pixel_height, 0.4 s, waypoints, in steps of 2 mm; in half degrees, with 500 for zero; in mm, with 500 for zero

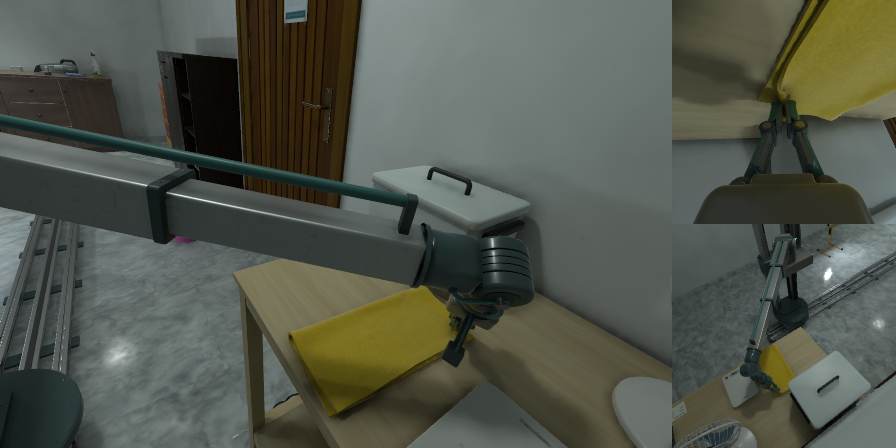R 271 401 419, 20 85 49, -86 -8 51, 4. Camera 1163, 4 46 89, 100 -9 0

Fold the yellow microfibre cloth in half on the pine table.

R460321381499501500511
